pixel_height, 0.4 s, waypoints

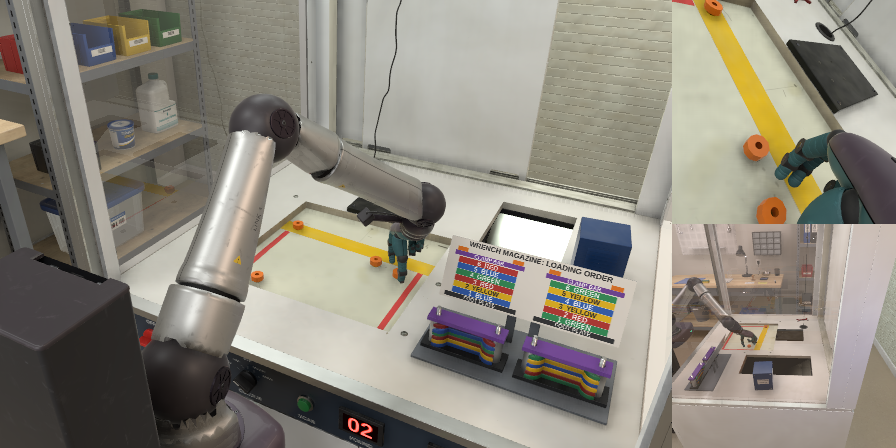R 139 685 1041, 0 100 0, -6 0 100, 57, tips 15 10 124, 24 82 126, 6 83 125, -10 40 66, -21 39 60. Base. Camera 693, 0 49 87, 100 -1 0

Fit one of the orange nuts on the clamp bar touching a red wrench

R398269000500500500483t500508500i500493500m500491500r500501500l500500501 B500500500
